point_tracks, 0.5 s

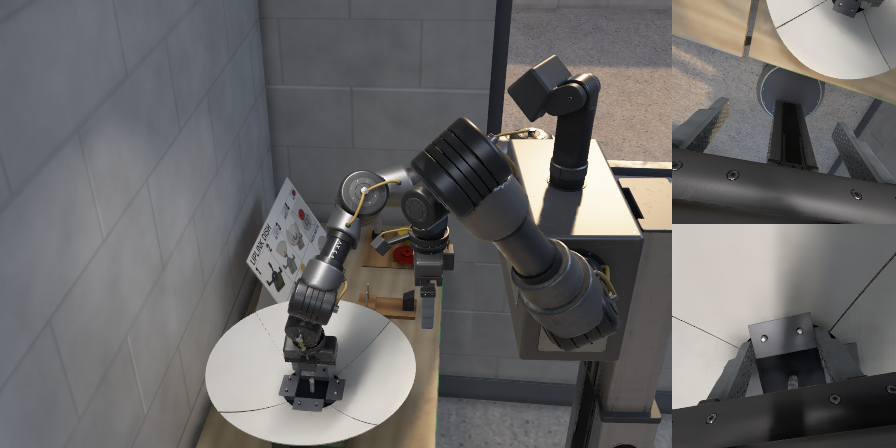R -47 330 1753, 8 64 76, 99 4 -13, 64. L 162 137 1409, 3 84 54, 6 -54 84, 110. Base. Camera 1351, -3 -84 -54
0: (308.7, 342.3, 1.661)
1: (295.7, 369.2, 1.758)
2: (332.6, 371.8, 1.747)
10: (427.0, 244.2, 1.344)
11: (423.9, 277.7, 1.463)
12: (426.4, 322.7, 1.354)
base: (0.000, 0.000, 0.000)

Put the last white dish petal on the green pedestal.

0: (308.7, 342.6, 1.663)
1: (292.5, 369.2, 1.761)
2: (335.9, 372.2, 1.748)
10: (427.1, 244.0, 1.344)
11: (424.0, 277.5, 1.464)
12: (426.5, 322.5, 1.355)
